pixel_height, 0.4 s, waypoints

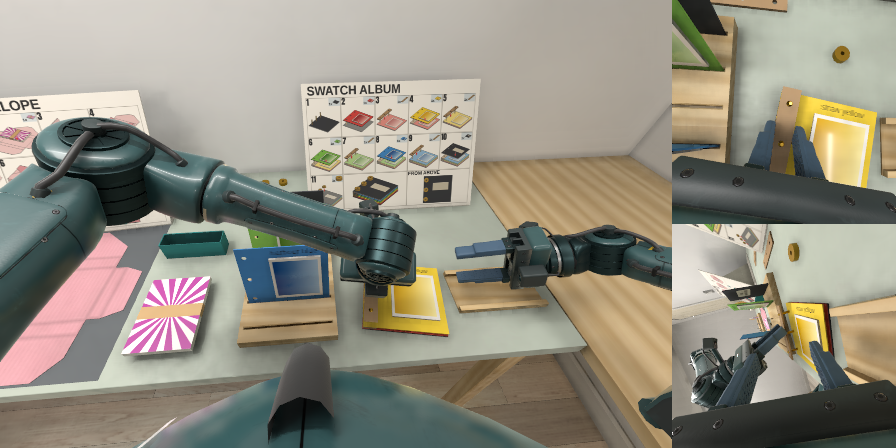R 228 407 303, -94 31 10, 31 95 -3, 62. L 67 442 302, 4 90 42, 100 0 -9, 23. Base. Head -5 45. Camera 489, 0 71 71, 100 0 0

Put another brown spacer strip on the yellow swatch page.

R462264082 L370282028500501500515 B500500500 E500500
